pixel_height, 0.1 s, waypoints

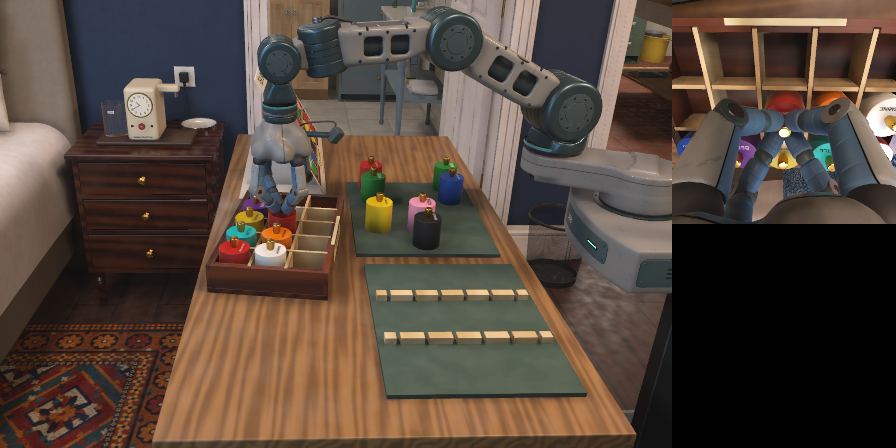R -86 486 1105, 1 100 2, -76 2 -64, 9, tips 0 -14 155, 14 0 154, 0 14 154, -13 0 154. Base. Camera 585, 1 43 90, 100 -2 0

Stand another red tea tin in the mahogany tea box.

R281205093499500499491t500506497i490500495m500490494r510500494 B500500500
